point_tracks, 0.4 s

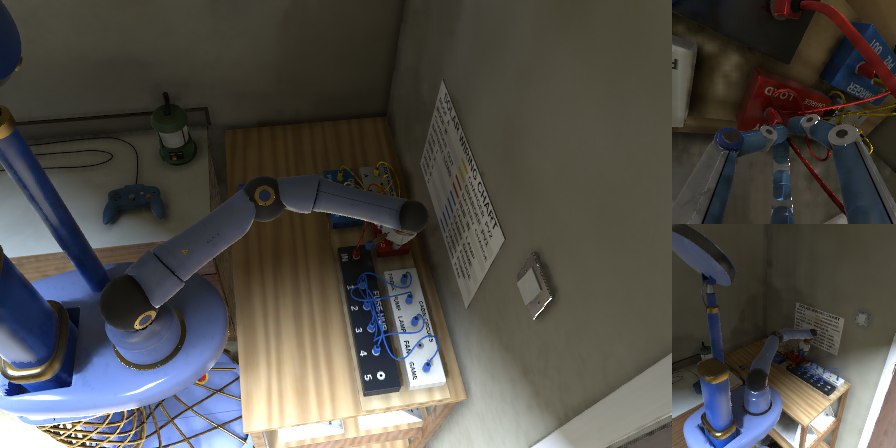R 149 19 1462, -7 14 99, -6 -99 13, 7, tips 0 -5 142, 14 5 145, -15 4 145. Base. Camera 2098, 4 -56 -83
0: (399.7, 223.9, 1.343)
1: (391.7, 235.0, 1.460)
2: (390.9, 225.0, 1.464)
3: (0.000, -0.005, 0.142)
4: (0.014, 0.005, 0.145)
5: (-0.015, 0.004, 0.145)
base: (0.000, 0.000, 0.000)

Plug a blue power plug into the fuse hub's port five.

0: (387.1, 193.1, 1.312)
1: (387.5, 228.4, 1.404)
2: (373.9, 204.1, 1.433)
3: (0.000, -0.036, 0.147)
4: (0.034, 0.019, 0.147)
5: (-0.035, 0.020, 0.146)
